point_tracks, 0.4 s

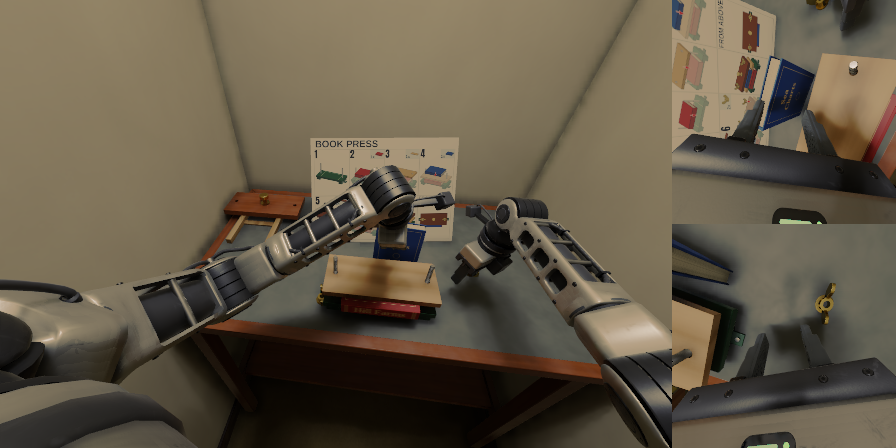R 308 119 612, -8 64 76, 90 -29 34, 44. L 135 17 561, 29 30 91, -12 95 -28, 52. Base. Head 26 40. Camera 542, 0 -77 -64
0: (491.9, 243.7, 0.521)
1: (454.3, 278.0, 0.601)
2: (473.9, 268.4, 0.623)
10: (392.2, 212.2, 0.452)
11: (396.0, 247.0, 0.551)
12: (397.9, 215.3, 0.571)
base: (0.000, 0.000, 0.000)
head: (0.459, 0.694)

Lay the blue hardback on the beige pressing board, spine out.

0: (492.0, 243.7, 0.520)
1: (454.4, 277.9, 0.601)
2: (474.0, 268.3, 0.623)
10: (379.3, 178.7, 0.491)
11: (383.8, 229.2, 0.565)
12: (386.2, 203.8, 0.605)
base: (0.000, 0.000, -0.001)
